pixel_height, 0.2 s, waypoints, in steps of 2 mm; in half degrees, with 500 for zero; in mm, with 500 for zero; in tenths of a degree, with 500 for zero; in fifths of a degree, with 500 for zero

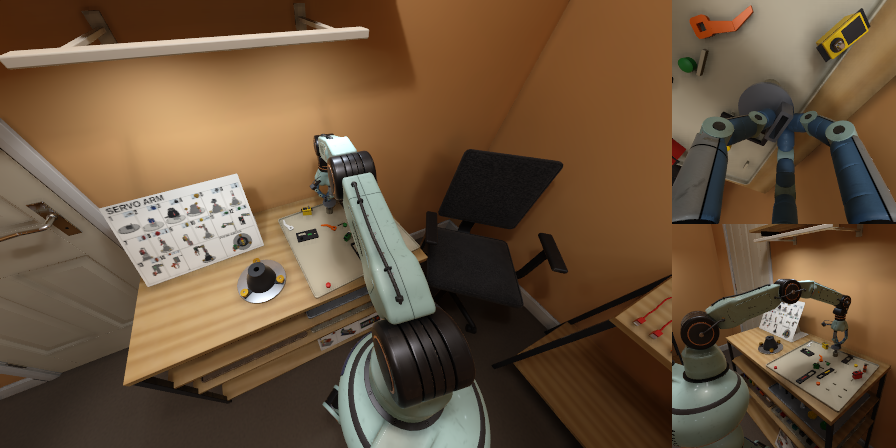R -41 668 768, 0 100 1, -46 -1 89, 9, tips 0 -18 147, 8 7 145, -7 7 145. Base. Head -48 48. Camera 1553, 0 74 67, 100 0 0

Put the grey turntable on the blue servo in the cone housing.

R325191456500500500491t500510495i494494496m508494495
